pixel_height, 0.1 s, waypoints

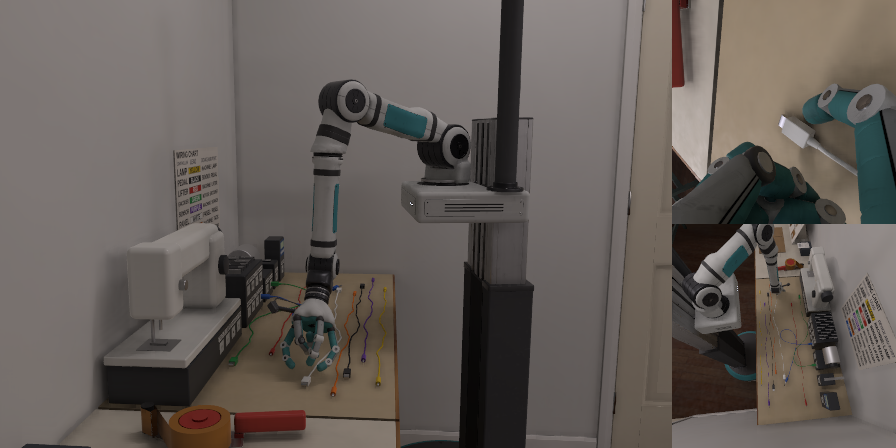R -71 517 1274, -15 74 -65, 71 54 46, 41, tips 0 26 111, 33 -11 145, -18 -16 83, -20 28 145, -27 -9 146. Base. Camera 561, 0 15 99, 100 0 0

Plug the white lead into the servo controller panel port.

R304362043500500500498t500501496i492502497m502500505r505493497l501500500 B500500500
